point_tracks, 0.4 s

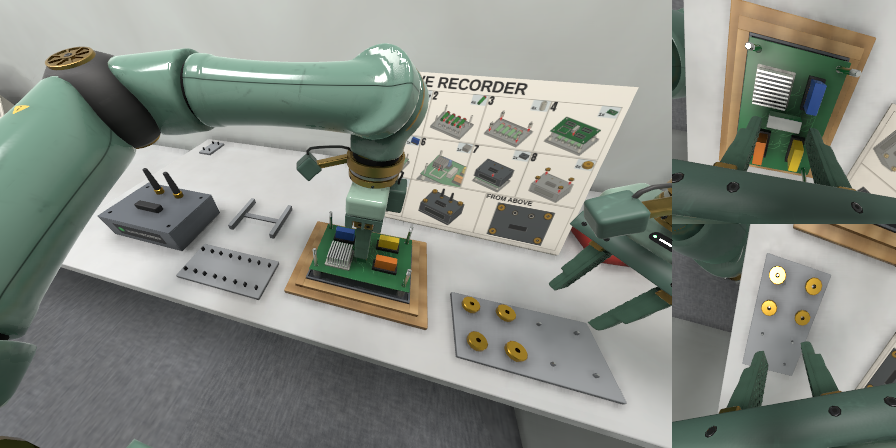R 283 86 256, 0 71 70, -25 -68 69, 38. L 48 23 375, 0 71 70, 27 -67 69, 50. Base. Camera 1184, 0 -71 -70
0: (705.3, 223.8, 0.172)
1: (611.1, 323.3, 0.236)
2: (559.5, 276.6, 0.276)
10: (372.0, 174.6, 0.291)
11: (367.5, 222.7, 0.399)
12: (360.0, 252.9, 0.351)
base: (0.000, 0.000, 0.000)

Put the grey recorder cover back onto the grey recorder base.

0: (705.8, 223.8, 0.172)
1: (611.3, 323.4, 0.236)
2: (559.6, 276.7, 0.276)
10: (351.3, 139.8, 0.265)
11: (352.6, 200.8, 0.374)
12: (341.8, 231.4, 0.324)
